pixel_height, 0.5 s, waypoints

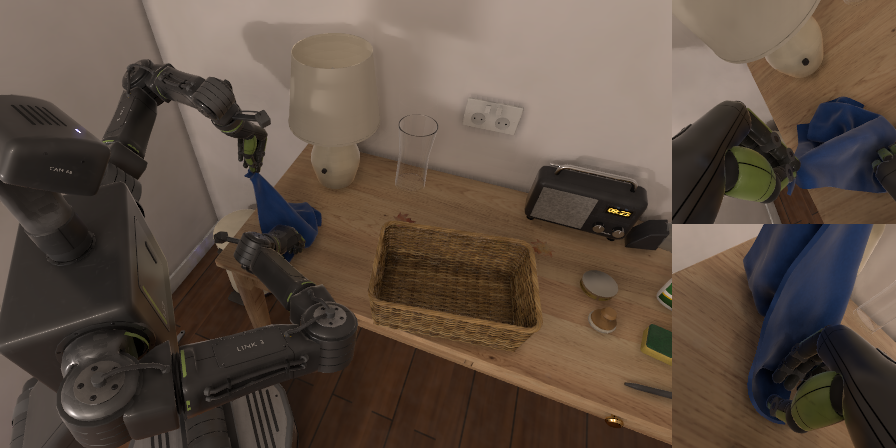R -161 844 677, 6 99 15, 36 -16 92, 13, tips 15 34 124, 21 61 125, 4 61 125, -13 62 122, -28 64 109. L -212 622 769, -9 98 -20, -40 -22 -89, 0, tips 14 -42 123, 21 -46 124, 2 -49 126, -13 -47 121, -28 -49 109. Camera 863, -2 73 68, 100 3 0

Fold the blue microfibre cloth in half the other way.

R283253015499500501503t499497500i500500500m500500500r500500500 L254166241t507465479i496521489m503514493r500500500l500499500
